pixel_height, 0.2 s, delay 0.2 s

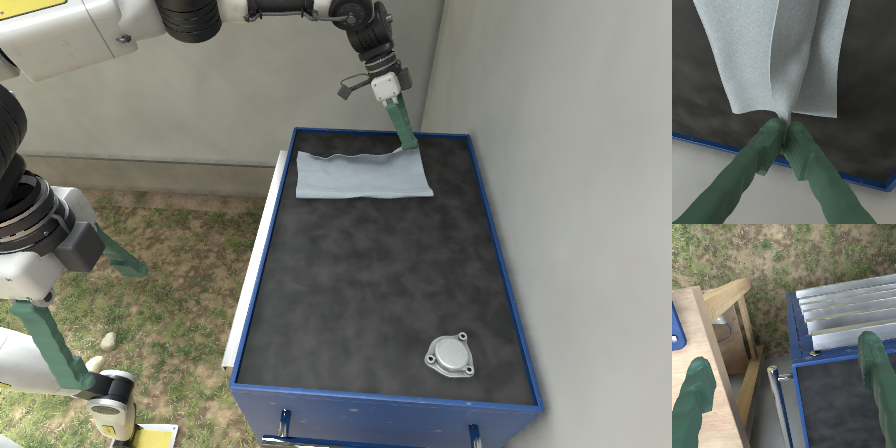R -262 402 221, 0 100 0, 7 0 100, 124. L 163 518 720, 40 87 -28, 23 20 95, 1. Camera 599, 0 74 67, 100 0 0

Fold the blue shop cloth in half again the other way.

R106317197 L410149037492483495499
